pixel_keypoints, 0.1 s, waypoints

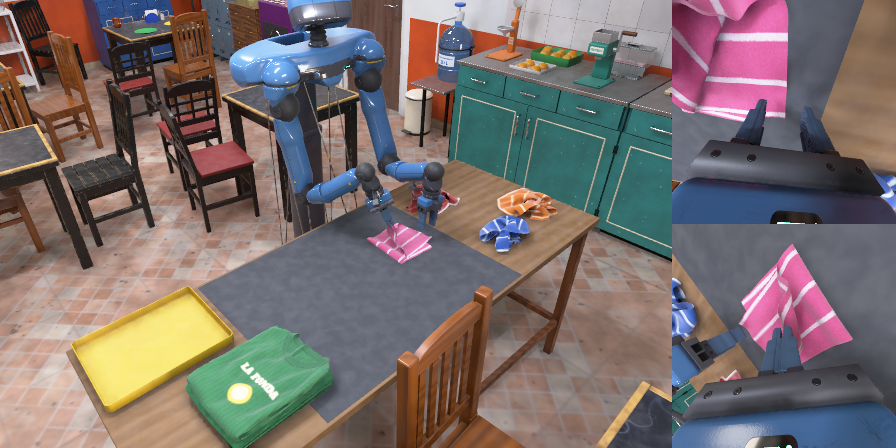R 206 -7 1932, 45 81 38, -89 46 7, 2. L 358 1 1995, -3 88 48, 80 -26 54, 48. Base. Camera 1981, -3 -83 -56

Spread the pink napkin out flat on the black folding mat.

R540457500556493500549499500 L595468494598504497586511499 B500500500
